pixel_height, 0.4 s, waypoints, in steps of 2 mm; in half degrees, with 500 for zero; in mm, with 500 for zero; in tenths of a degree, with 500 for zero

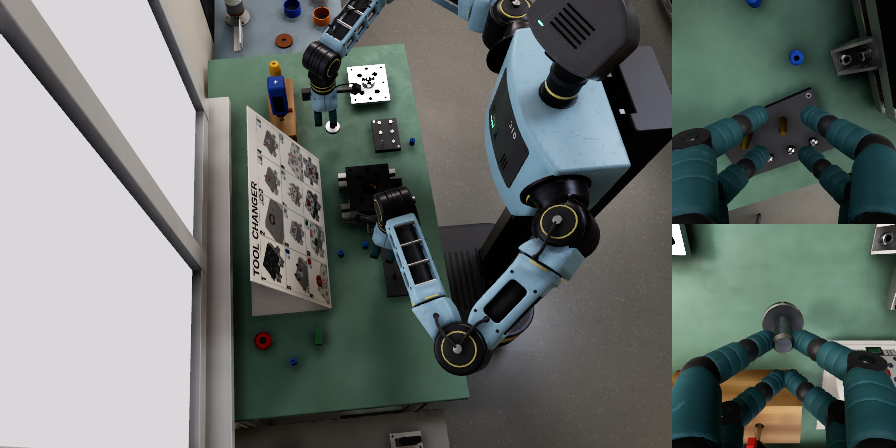R -55 1165 827, -1 100 0, 10 0 -100, 10, tips 19 -13 130, 19 13 131, -19 5 131, -19 -5 131. L 94 1187 475, 0 100 0, 33 0 94, 24, tips 19 20 131, 19 -20 131, -19 -20 131, -19 20 131. Base. Camera 2106, -2 91 41, 100 2 0

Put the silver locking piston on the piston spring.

R331121492500500499490t500514494i500478489m500477486r500523486 L386245460500500500501t500500500i500500500m500500500r500500500 B500500500
